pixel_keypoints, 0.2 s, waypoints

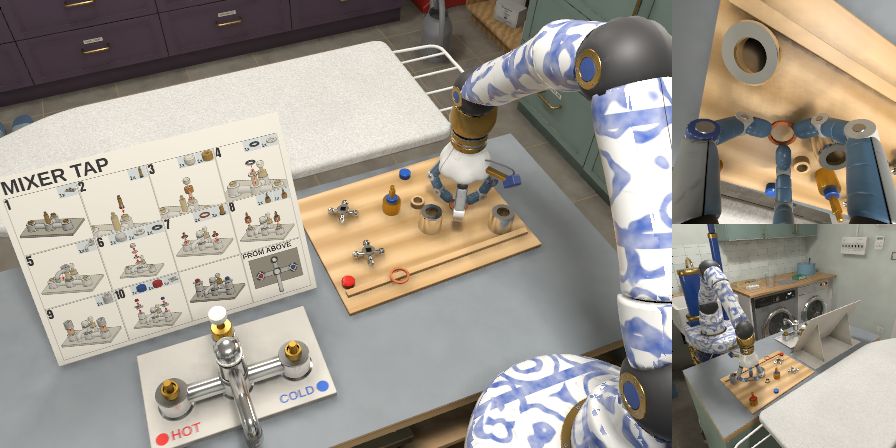R 222 -32 1148, 2 68 73, -94 26 -21, 27, tips 0 -24 132, 18 10 132, -19 10 132. Base. Camera 853, -3 -68 -73

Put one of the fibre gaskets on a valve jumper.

R628394496628465495612472497t500504498i495497497m506497497
